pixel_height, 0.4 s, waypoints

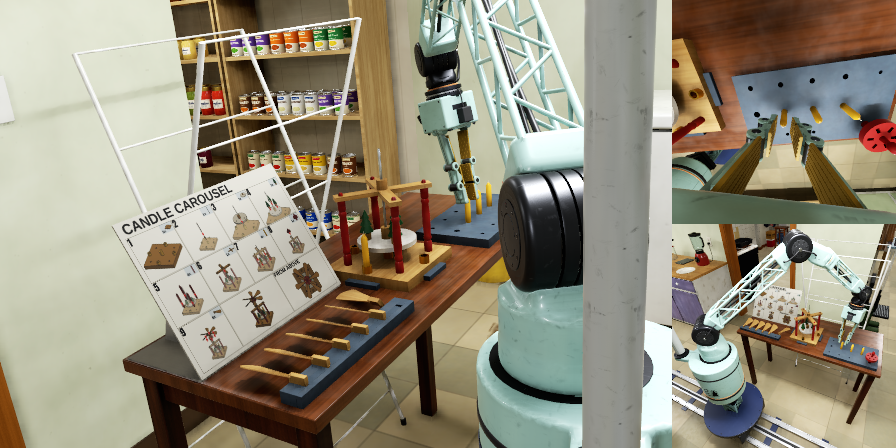R 270 480 1607, 14 98 -17, 76 1 65, 28. Base. Camera 579, -3 31 95, 99 11 0

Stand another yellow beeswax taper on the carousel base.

R466200076502500500500 B500500500
